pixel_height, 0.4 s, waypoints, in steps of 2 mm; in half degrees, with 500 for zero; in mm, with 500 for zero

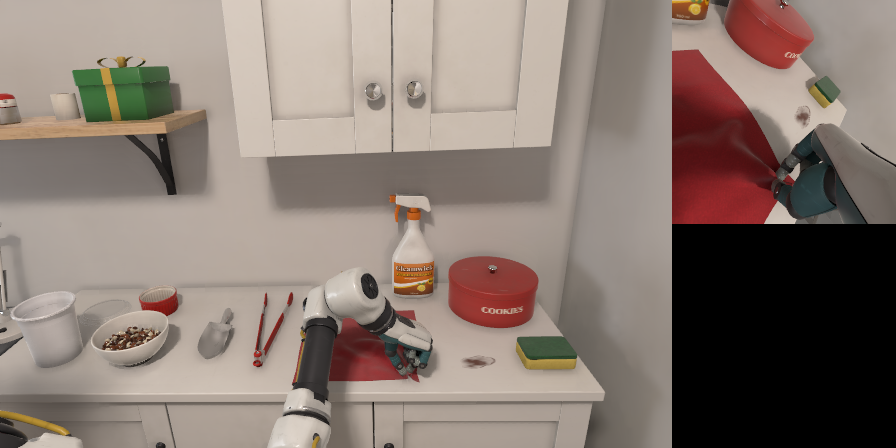R 110 556 692, 0 100 0, 97 0 26, 0, tips 16 40 122, 17 53 123, 7 45 63, -10 43 56, -22 41 51. Camera 1369, -2 34 94, 100 5 0

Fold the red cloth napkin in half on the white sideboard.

R385342427503504486500t501509497i501493497m500500500r500500500l500500500
